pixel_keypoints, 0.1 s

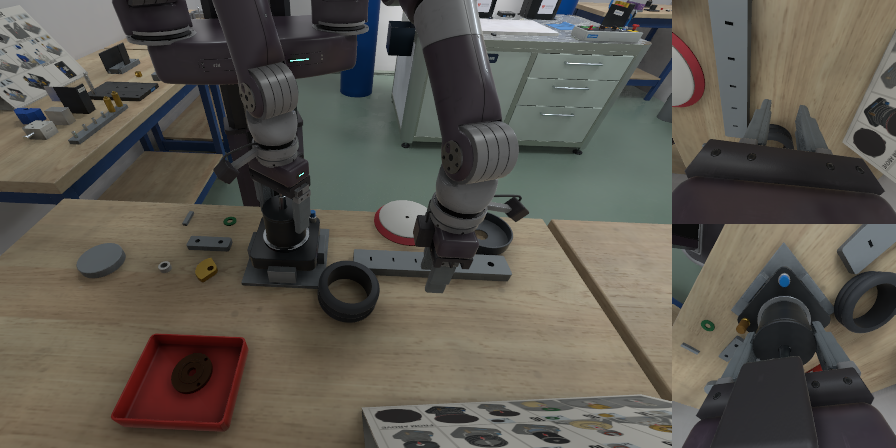R -96 -18 575, -2 73 68, 80 42 -43, 77. L 159 82 507, -2 73 68, -6 68 -73, 36. Base. Camera 499, 2 -73 -68

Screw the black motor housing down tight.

R441401501432471497465500505 L615493500 B500500500
